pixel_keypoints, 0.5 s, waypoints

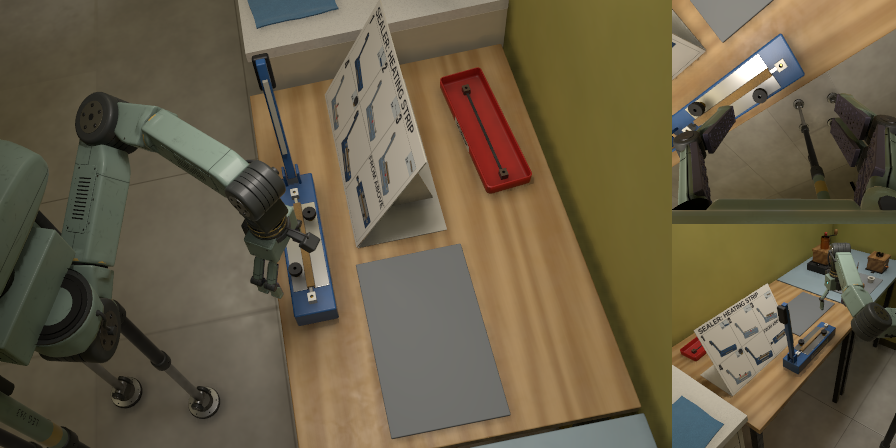R -92 71 1307, 12 49 86, -40 82 -41, 100. Base. Camera 1351, -12 -49 -86

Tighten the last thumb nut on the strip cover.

R430557443460555451426656444
